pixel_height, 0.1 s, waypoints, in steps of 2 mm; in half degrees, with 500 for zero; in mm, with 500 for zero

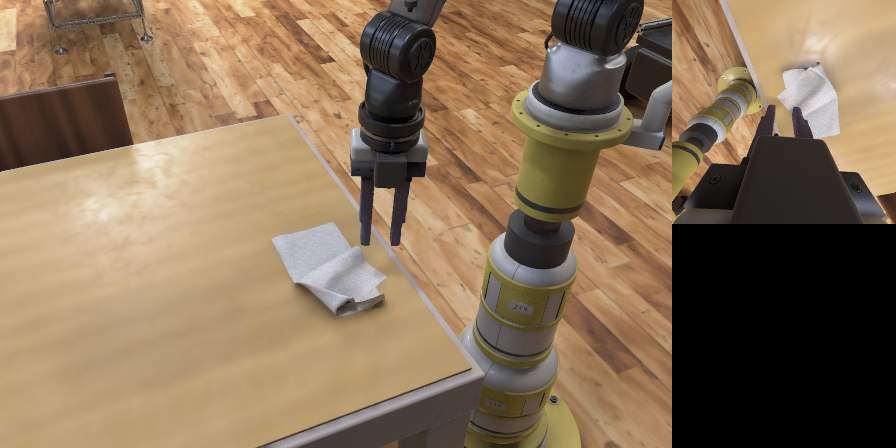R 51 469 566, -3 100 1, -100 -3 -1, 25. Camera 1312, 0 62 78, 100 1 0

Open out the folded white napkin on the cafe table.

R381231421498493497500
